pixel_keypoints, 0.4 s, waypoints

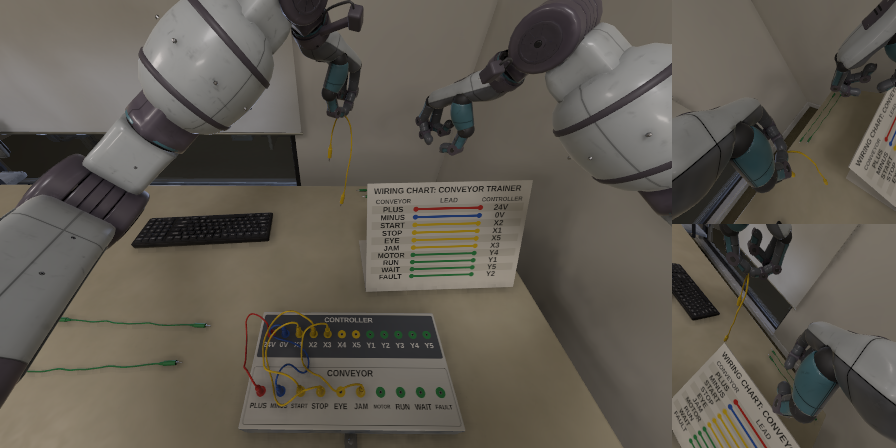R 230 -175 565, 0 71 71, -46 -63 63, 13, tips 24 35 134, 26 81 136, 9 55 93. L 13 -247 560, 0 70 71, -46 63 -62, 0, tips 24 -49 134, 28 -65 136, 9 -56 79. Base. Head 0 45. Camera 629, 0 -71 -71

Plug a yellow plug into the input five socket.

R595327511584415499571402505t500500500i500500500m500500499 L497204283495326315500322319t501495497i501505497m500500500 B500500500
